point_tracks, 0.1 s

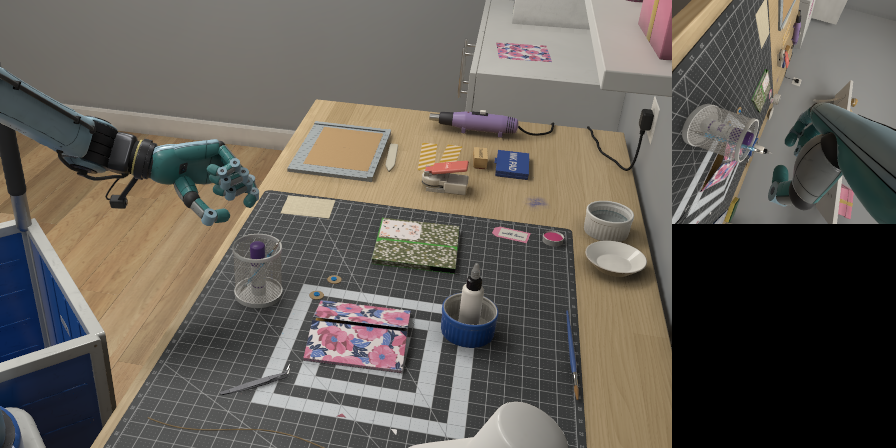R -151 -19 1286, 71 63 -32, 65 -41 64, 20, tips 20 29 128, 20 83 129, 7 51 88, -12 49 77, -25 46 70. Camera 814, 3 -86 -51
0: (192.2, 165.8, 1.324)
1: (231.6, 216.3, 1.273)
2: (249.8, 206.3, 1.299)
3: (0.020, 0.029, 0.128)
4: (0.020, 0.083, 0.129)
5: (0.007, 0.051, 0.088)
6: (-0.012, 0.049, 0.077)
7: (-0.025, 0.046, 0.070)

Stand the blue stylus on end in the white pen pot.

0: (183.7, 142.8, 1.315)
1: (219.5, 194.6, 1.260)
2: (244.6, 181.6, 1.294)
3: (0.016, 0.018, 0.137)
4: (0.018, 0.094, 0.138)
5: (0.007, 0.052, 0.088)
6: (-0.012, 0.048, 0.078)
